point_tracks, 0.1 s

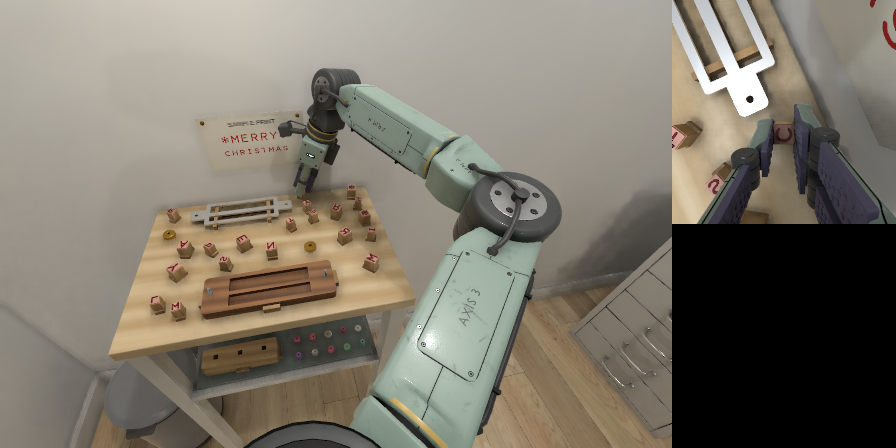R -81 -89 717, -33 63 70, 23 -66 71, 15. Base. Camera 475, 0 -73 -68
0: (315.4, 144.7, 0.633)
1: (298.6, 190.0, 0.705)
2: (303.2, 181.5, 0.730)
base: (0.000, 0.000, 0.000)

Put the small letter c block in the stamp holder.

0: (315.6, 140.6, 0.609)
1: (298.4, 187.8, 0.681)
2: (302.5, 179.8, 0.704)
